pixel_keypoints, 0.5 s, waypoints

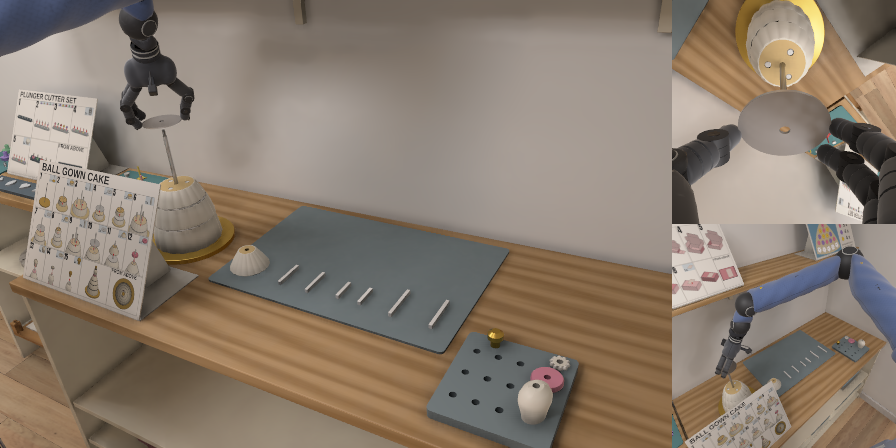R -421 -261 1453, -6 59 80, -98 13 -17, 84, tips 0 -56 177, 15 55 178, -15 47 178. Base. Camera 788, -10 -87 -49

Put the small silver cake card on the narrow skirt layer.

R317289507345344506307349508t500503500i500495500m500501500 B500500500
